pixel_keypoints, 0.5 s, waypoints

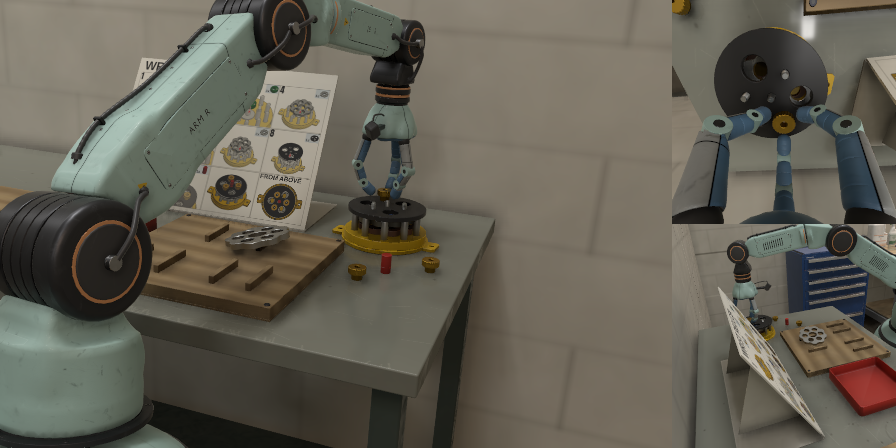R 88 -65 1258, -5 95 31, -60 -28 75, 35, tips 0 -26 147, 22 12 147, -22 13 146. Base. Camera 409, 6 -95 -31

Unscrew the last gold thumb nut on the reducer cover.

R553344500540449497555439504t500500500i499500500m501500500 B499500500
